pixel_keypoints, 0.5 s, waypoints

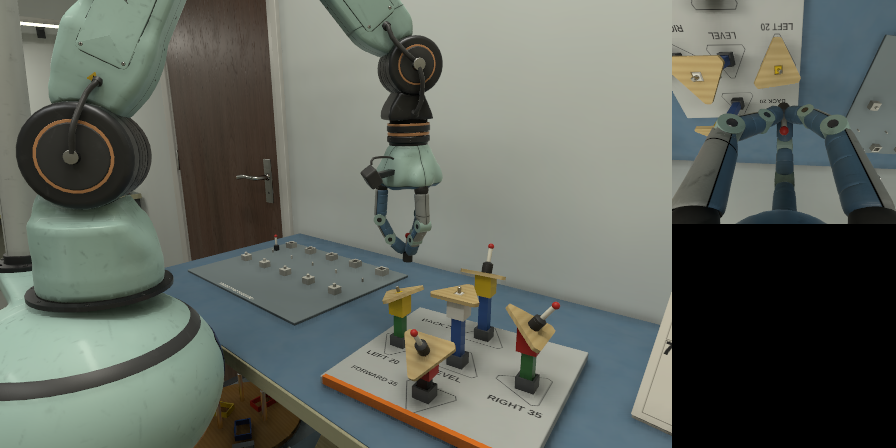R 108 30 657, 4 96 27, -33 -24 91, 3, tips 0 -10 146, 8 5 147, -7 5 147. Base. Camera 348, -4 -97 -23

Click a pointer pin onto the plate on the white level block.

R622414356623552363615546361t500503499i495498498m505498498
